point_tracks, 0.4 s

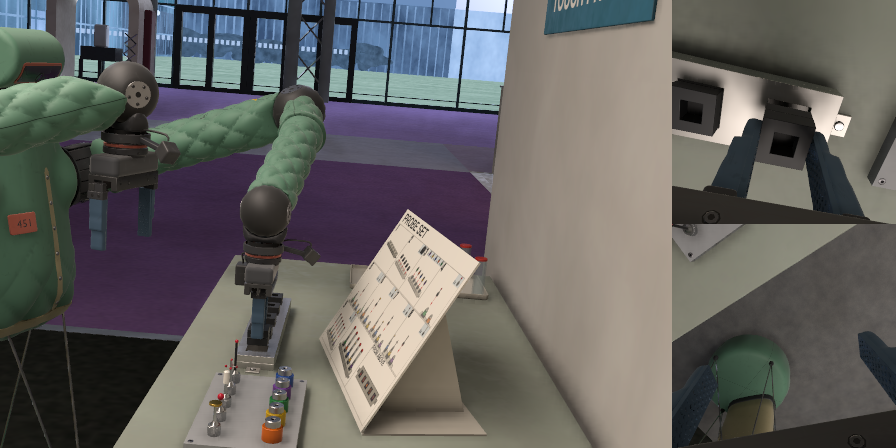R -314 16 1290, -8 98 19, -34 15 -93, 110. L -135 181 1531, -7 98 19, -3 19 -98, 35. Base. Camera 1375, 8 -98 -19
0: (124.5, 152.7, 1.267)
1: (145.4, 226.8, 1.350)
2: (95.7, 241.1, 1.230)
10: (261.8, 260.0, 1.509)
11: (256.0, 331.5, 1.505)
12: (259.6, 321.9, 1.558)
base: (0.000, 0.000, 0.000)

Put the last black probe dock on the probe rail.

0: (124.3, 152.7, 1.267)
1: (145.2, 226.8, 1.350)
2: (95.5, 241.2, 1.229)
10: (261.7, 265.5, 1.510)
11: (256.6, 333.8, 1.523)
12: (258.0, 330.3, 1.542)
